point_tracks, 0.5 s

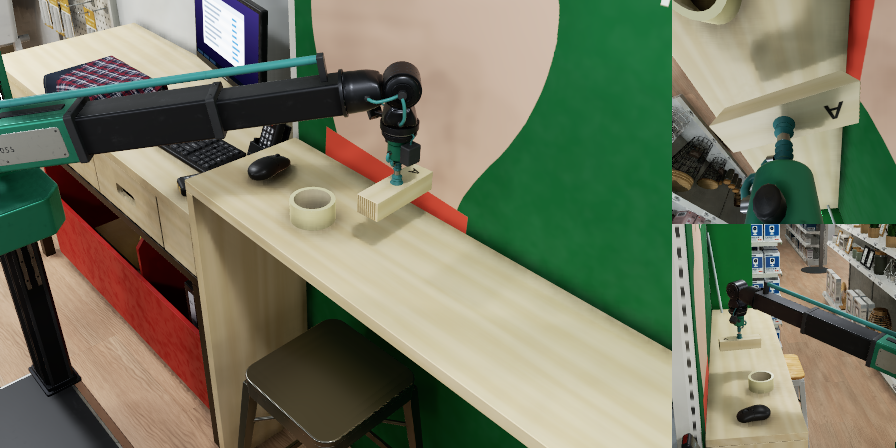R 113 -78 1386, 0 83 56, 76 -37 54, 0. Camera 846, 0 -83 -56
0: (398.7, 122.8, 1.319)
1: (391.8, 182.9, 1.381)
2: (399.5, 179.3, 1.392)

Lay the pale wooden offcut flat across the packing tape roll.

0: (357.3, 107.4, 1.343)
1: (352.3, 167.0, 1.405)
2: (360.1, 163.6, 1.415)
